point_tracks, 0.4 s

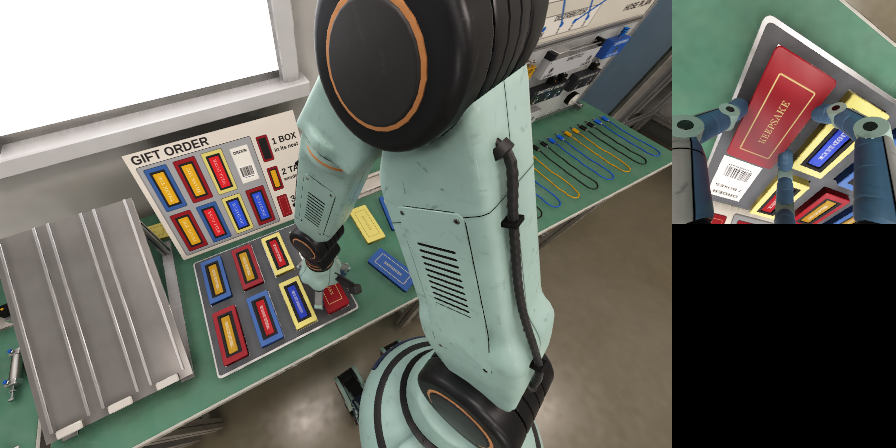R -34 157 685, 0 56 83, -90 36 -24, 68, tips 0 -48 147, 33 20 146, -33 21 146. Base. Head -28 56. Camera 1516, 0 -56 -83
0: (319.4, 264.9, 0.585)
1: (337.1, 278.1, 0.696)
2: (305.4, 292.5, 0.674)
3: (0.000, -0.048, 0.147)
4: (0.033, 0.020, 0.146)
5: (-0.033, 0.021, 0.146)
base: (0.000, 0.000, 0.000)
head: (-0.490, 0.977)

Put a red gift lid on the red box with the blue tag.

0: (319.9, 265.5, 0.588)
1: (334.8, 279.8, 0.697)
2: (308.7, 291.6, 0.679)
3: (0.000, -0.034, 0.145)
4: (0.032, 0.011, 0.145)
5: (-0.032, 0.011, 0.145)
